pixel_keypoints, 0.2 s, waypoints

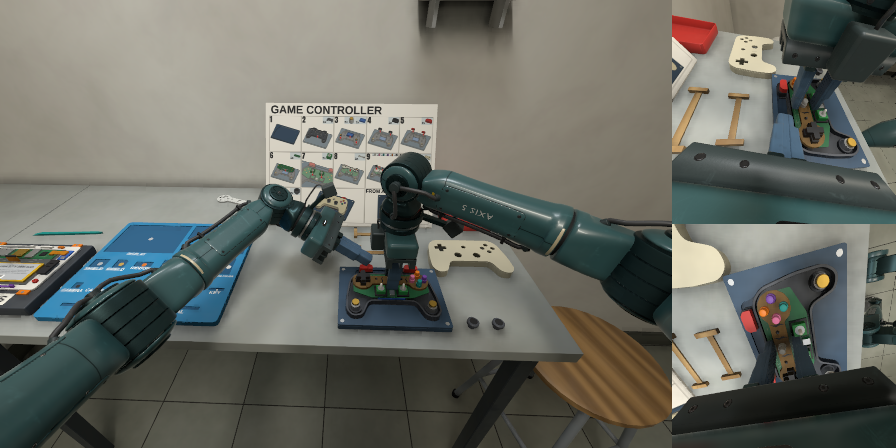R 105 100 564, 0 82 58, -4 58 -82, 23. L 58 68 597, 85 51 12, -23 57 -79, 0. Base. Head 0 36. Camera 448, 0 -81 -58

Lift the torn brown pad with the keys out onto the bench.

R562501506553567501556589509 L476508506526560503528547511
